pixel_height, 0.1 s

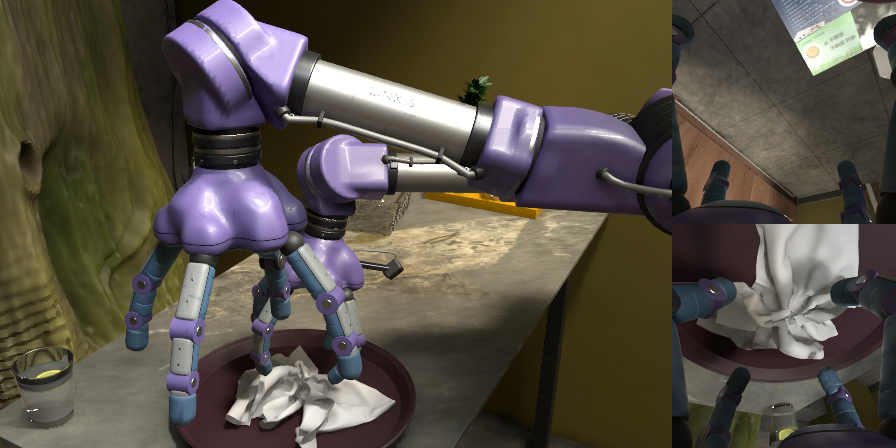R -56 575 904, -20 97 -11, -62 -21 -76, 120, tips 0 -70 179, 69 0 179, 0 69 179, -69 0 179. L -95 380 602, 1 99 -12, 29 11 95, 195, tips 0 110 179, 110 0 179, 0 -110 179, -110 0 179. Camera 660, 0 39 92, 100 1 0

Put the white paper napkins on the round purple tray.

R305316129501500497507t500497500i505500500m500505500r495500500 L238347280
